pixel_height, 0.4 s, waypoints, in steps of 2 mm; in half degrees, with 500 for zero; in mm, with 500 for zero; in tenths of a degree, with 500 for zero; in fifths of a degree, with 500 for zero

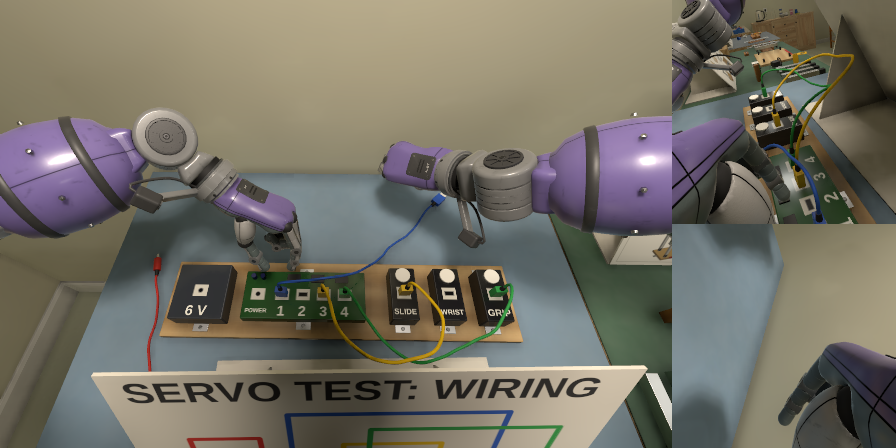R 122 435 379, 11 73 67, -96 -9 26, 14, tips 15 27 124, 15 67 125, 6 43 74, -10 40 66. L -90 432 189, 8 91 -40, -100 8 -1, 14, tips 15 -26 124, 15 -67 125, 7 -43 74, -10 -40 66. Base. Head 0 59. Camera 1340, 0 86 52, 100 0 0

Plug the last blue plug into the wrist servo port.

R434185436496556492501t500499500i500500500m500500500r500500500 L276263454500500500501t500501500i500500500m500500500r500500500 B500500500
